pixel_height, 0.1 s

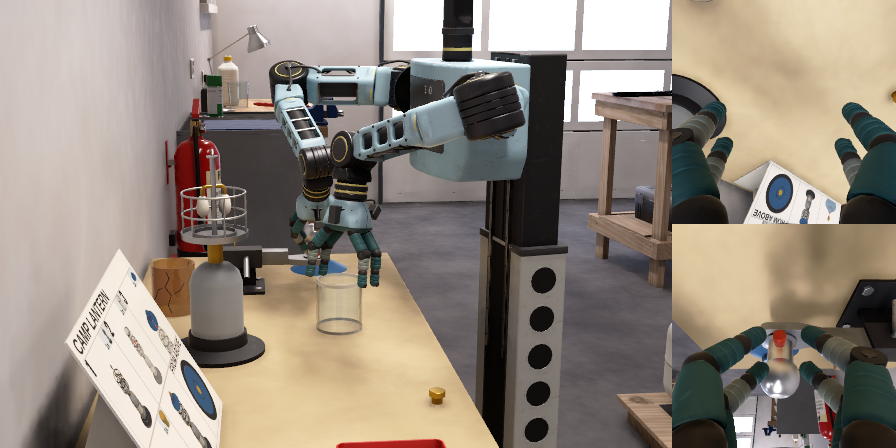R -50 486 2004, -6 87 49, -99 0 -11, 29, tips 19 -22 131, 19 22 131, -19 22 131, -19 -22 131. L 10 447 1583, -10 99 -13, 79 0 -61, 99, tips 19 58 131, 19 -57 131, -19 -57 132, -19 57 131. Base. Camera 614, 0 22 98, 100 0 0

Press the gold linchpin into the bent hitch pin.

R307225159496500499501t500499500i500500500m500500500r500500500 L341273166500500500499t500499500i500501500r500500500 B500500500
